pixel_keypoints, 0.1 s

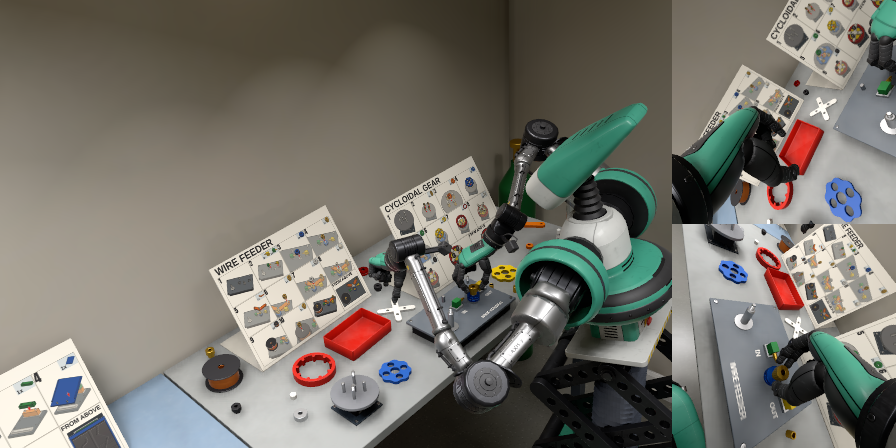R 373 169 1861, 13 87 48, -99 10 8, 27, tips 14 26 124, 24 67 125, 6 68 125, -10 42 58, -22 40 53. L 134 161 1696, -4 85 53, 26 52 -81, 33, tips 15 -14 124, 15 -79 126, 7 -44 74, -10 -41 66, -21 -39 59. Base. Camera 1169, -12 -87 -48

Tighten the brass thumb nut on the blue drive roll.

R634534501643587505628596496t500499500i500500500m500501500r500498505l501499504 L557536500557607498550585502t500500501i500500500m500499499r500500500l500500500 B500500500
